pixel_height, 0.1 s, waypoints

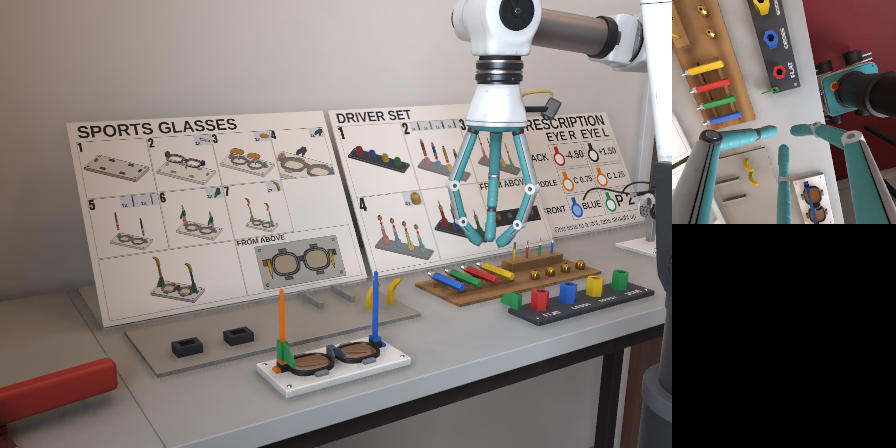R 208 246 913, -1 100 -3, -24 -3 -97, 21, tips 0 -17 199, 15 8 199, -15 8 199. Camera 369, 0 24 97, 100 0 0

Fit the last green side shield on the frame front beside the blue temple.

R510257088501513498499t500501500i499499500m500500500
